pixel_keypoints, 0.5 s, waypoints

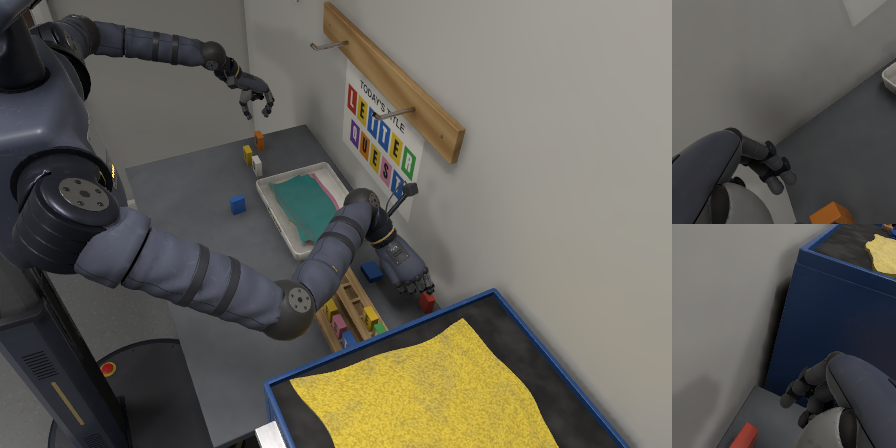R 181 122 1140, 34 53 78, 49 61 -63, 29, tips 15 16 125, 15 77 126, 6 43 75, -10 40 66, -22 39 59. L -229 -321 1538, -4 70 72, -89 30 -34, 32, tips 15 -23 124, 24 -71 125, 6 -71 126, -10 -40 66, -21 -39 59. Base. Camera 1011, 4 -69 -72

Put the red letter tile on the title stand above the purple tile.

R577552533587576531598604527t500500500i500500499m500500500r500500499l500500500 L418279500413337501428332499t500500500i500500500m500500500r500500500l500500500 B500500500
